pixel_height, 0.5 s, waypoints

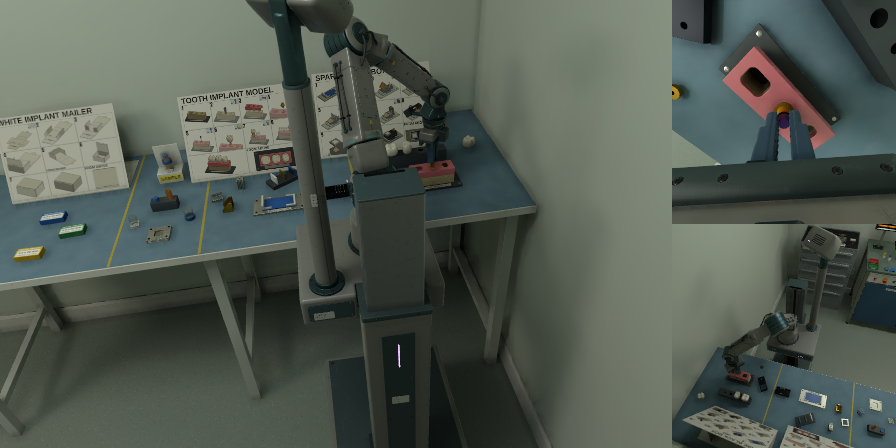R 220 933 1444, -1 100 1, 52 0 86, 11. Base. Camera 1032, -6 63 77, 100 10 0

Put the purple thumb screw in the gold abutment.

R432158096500628501489 B500500500
